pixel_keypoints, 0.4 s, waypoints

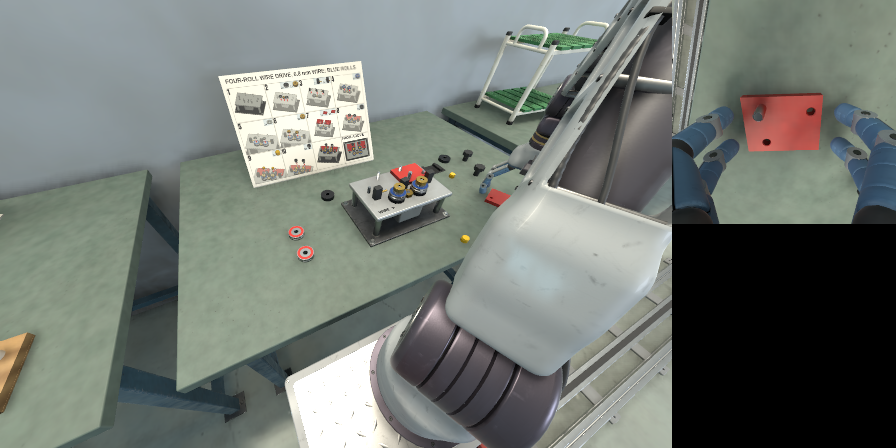R 484 -83 635, 0 67 74, -75 -49 44, 94, tips 18 -55 147, 18 55 146, -18 56 146, -18 -55 147. Base. Head -24 48. Camera 443, 0 -67 -74

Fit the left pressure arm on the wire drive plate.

R693405515687471516647448509i500500500m500500500r500500500 E499500
